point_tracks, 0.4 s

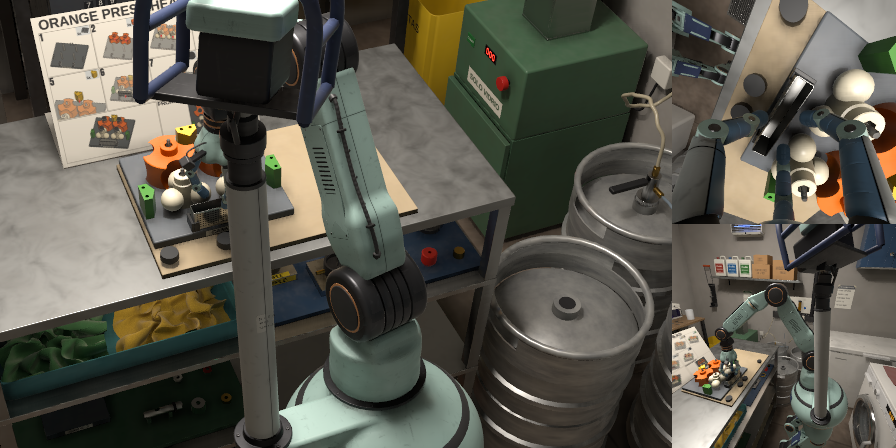R -216 -58 2017, -6 78 62, -40 -59 70, 44, tips 0 -29 147, 25 14 147, -29 16 147. Base. Camera 1444, 4 -73 -69
0: (219.3, 138.4, 1.942)
1: (225.2, 201.6, 1.994)
2: (213.9, 182.1, 2.039)
3: (0.000, -0.029, 0.147)
4: (0.025, 0.014, 0.147)
5: (-0.029, 0.016, 0.147)
base: (0.000, 0.000, 0.000)

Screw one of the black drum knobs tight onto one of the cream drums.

0: (206.2, 137.2, 1.908)
1: (219.0, 198.3, 1.969)
2: (195.0, 183.7, 1.998)
3: (0.000, -0.029, 0.146)
4: (0.025, 0.015, 0.147)
5: (-0.026, 0.014, 0.146)
